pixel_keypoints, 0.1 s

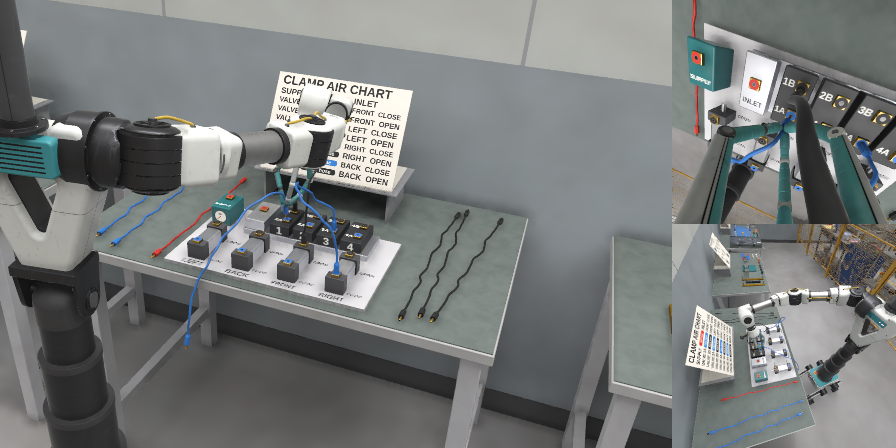R -136 -60 1830, -27 90 34, 83 40 -38, 4, tips 0 -10 199, 6 3 198, -7 5 200. Base. Camera 1803, 5 -87 -48

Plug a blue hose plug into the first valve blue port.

R461406500448464499453467501t500508497i494497498m509493496 B500500500
